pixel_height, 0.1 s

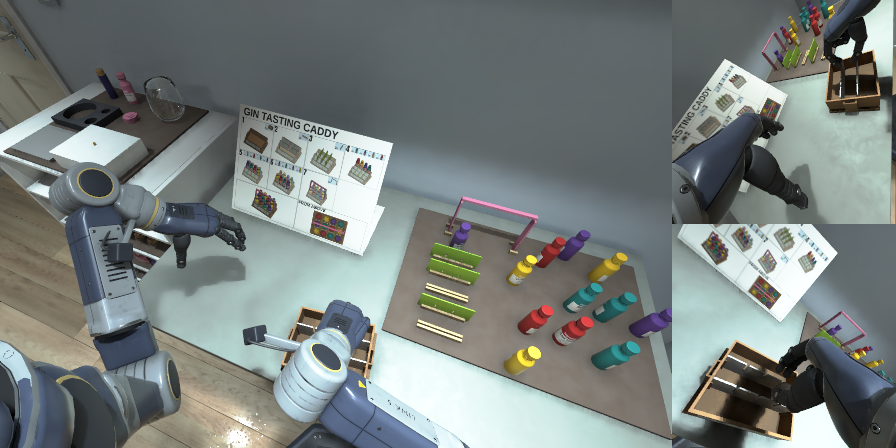R 1 601 214, 1 100 5, 36 -6 93, 21, tips 15 28 125, 24 65 126, 7 64 126, -10 40 66, -22 39 59. L -249 528 352, 0 100 0, -92 0 -39, 96, tips 15 12 123, 21 -106 124, 4 -106 125, -13 -107 122, -28 -104 102. Base. Camera 710, 0 78 63, 100 0 0

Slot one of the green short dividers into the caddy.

R358326110499500500500t500500500i500500500m500500500r500500499l500500499 L211253183500500500500 B500500500
